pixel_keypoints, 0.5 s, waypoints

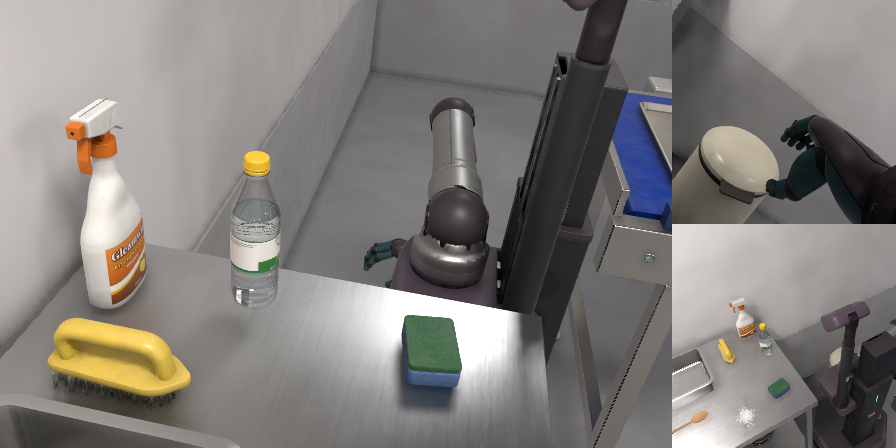R 109 127 1702, -70 58 42, -71 -61 -35, 62, tips 15 9 125, 21 85 126, 4 85 125, -12 86 122, -28 88 109. Camera 1503, 8 -83 -55

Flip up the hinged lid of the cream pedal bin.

R571574523545624521524591517t500500500i500500500m500501500r500500500l500500500
